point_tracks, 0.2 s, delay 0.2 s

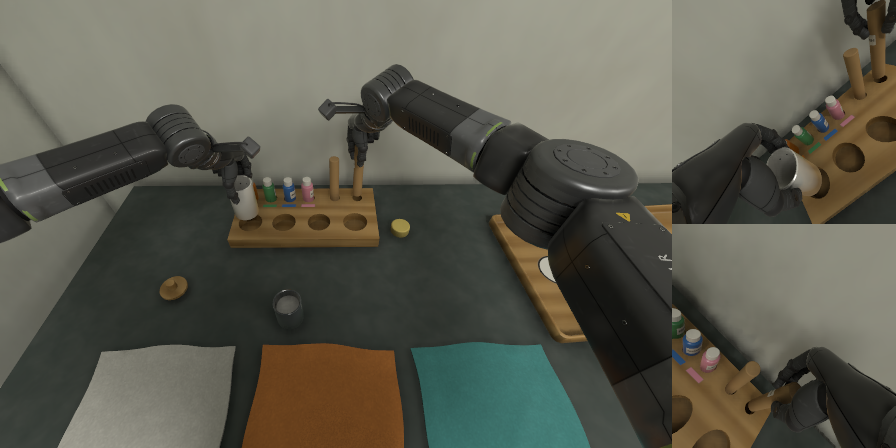R 53 -159 722, 1 68 73, -21 -72 67, 15, tips 15 29 124, 24 58 125, 6 61 124, -10 43 56, -22 41 51. L -214 -79 677, 0 67 74, -9 74 -66, 48, tips 16 -15 124, 24 -77 126, 6 -77 125, -10 -43 56, -22 -42 51. Base. Head 3 46. Camera 591, 0 -67 -74
0: (359.8, 107.5, 0.634)
1: (359.1, 160.3, 0.710)
2: (355.3, 151.8, 0.734)
3: (0.015, 0.029, 0.124)
4: (0.024, 0.058, 0.125)
5: (0.006, 0.061, 0.124)
6: (-0.010, 0.043, 0.056)
7: (-0.022, 0.041, 0.051)
10: (224.0, 140.4, 0.587)
11: (234.0, 197.8, 0.654)
12: (243.3, 177.6, 0.699)
13: (0.016, -0.015, 0.124)
14: (0.024, -0.077, 0.126)
15: (0.006, -0.077, 0.125)
16: (-0.010, -0.043, 0.056)
17: (-0.022, -0.042, 0.051)
base: (0.000, 0.000, 0.000)
head: (0.050, 0.800)

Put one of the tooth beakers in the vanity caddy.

0: (359.3, 110.3, 0.639)
1: (357.9, 160.7, 0.720)
2: (355.7, 155.7, 0.734)
3: (0.017, 0.048, 0.118)
4: (0.022, 0.049, 0.121)
5: (0.006, 0.051, 0.120)
6: (-0.010, 0.043, 0.055)
7: (-0.021, 0.041, 0.051)
10: (224.0, 140.2, 0.587)
11: (235.1, 195.3, 0.659)
12: (242.3, 179.5, 0.694)
13: (0.018, -0.039, 0.119)
14: (0.023, -0.064, 0.124)
15: (0.006, -0.065, 0.122)
16: (-0.010, -0.044, 0.056)
17: (-0.021, -0.041, 0.051)
